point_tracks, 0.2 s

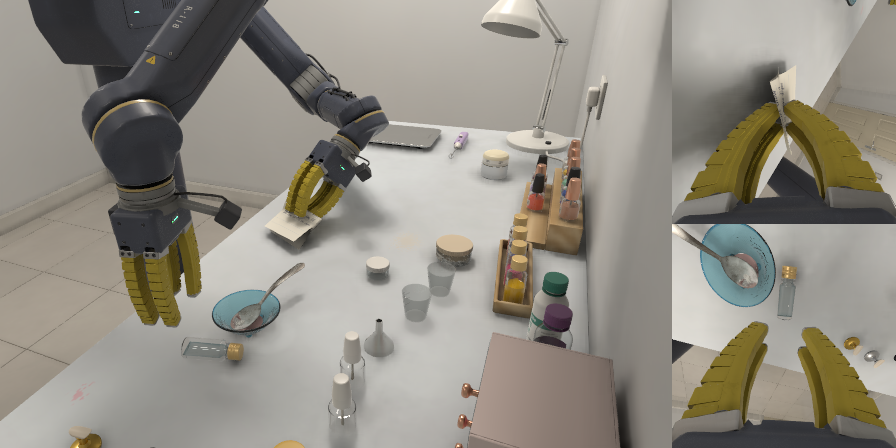R -214 106 655, 3 88 47, -16 47 -87, 42. L -76 -14 977, -55 83 -12, -52 -45 -73, 1. Camera 481, -3 -88 -47
0: (154.0, 222.7, 0.599)
1: (182.4, 289.5, 0.682)
2: (161.5, 318.0, 0.628)
10: (330.2, 166.3, 0.991)
11: (293.2, 213.3, 0.970)
12: (299.5, 218.3, 0.985)

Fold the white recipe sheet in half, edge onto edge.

0: (154.0, 222.8, 0.599)
1: (182.2, 289.8, 0.682)
2: (161.6, 317.9, 0.628)
10: (331.0, 168.5, 0.995)
11: (297.2, 218.1, 0.980)
12: (304.7, 222.6, 0.998)
